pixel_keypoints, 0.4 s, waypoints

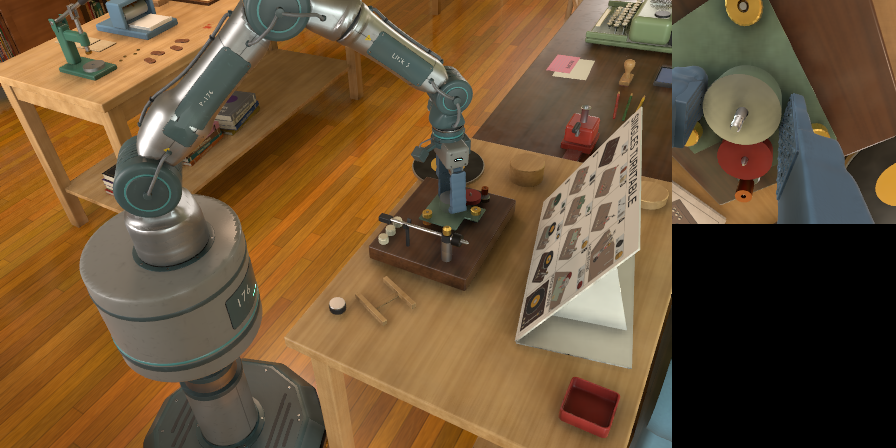R 244 -68 1308, 10 77 63, -22 -60 77, 54. Base. Camera 876, -10 -77 -63

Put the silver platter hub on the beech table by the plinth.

R610385499614467503604443496
